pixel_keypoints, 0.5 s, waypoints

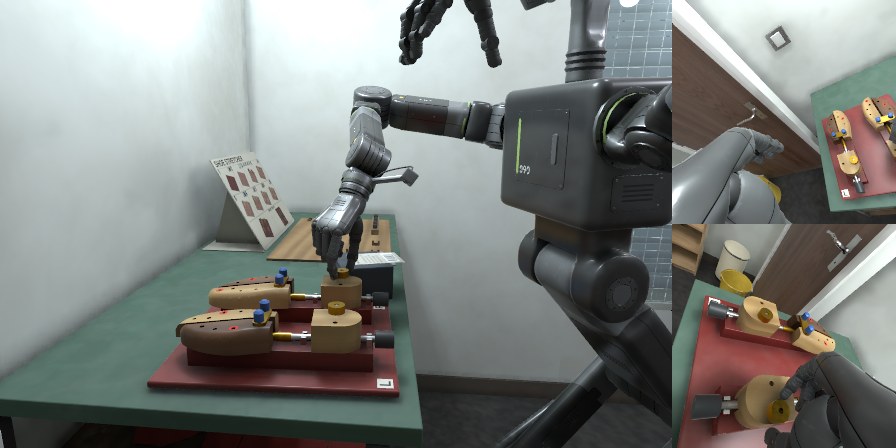R 12 83 816, -1 97 24, -59 19 -78, 21, tips 15 22 124, 15 72 126, 6 43 74, -10 41 65, -22 39 59. L 143 -207 542, 0 98 22, 97 -5 25, 96, tips 15 12 123, 21 -106 124, 4 -106 125, -13 -107 122, -28 -104 102. Base. Camera 361, 0 -98 -22

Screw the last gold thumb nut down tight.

R505469500504559507505571491t500499500i500500500m500500500r500499501l501500501 L620112499655251499571245499 B500500500
